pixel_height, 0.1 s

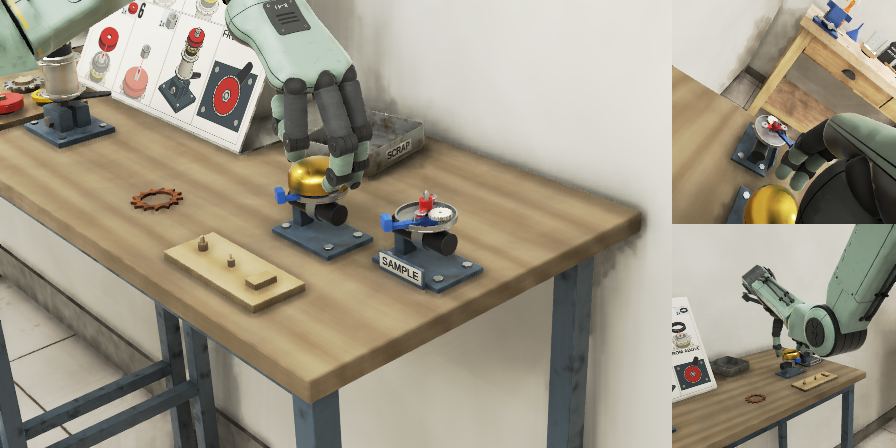R -37 400 974, 0 100 0, 53 0 -85, 66, tips 19 14 149, 31 99 150, 8 98 150, -13 48 79. Camera 484, -2 43 90, 100 5 0

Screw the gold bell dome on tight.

R316158085500463500499t500500500i500501500m500500501r500500500
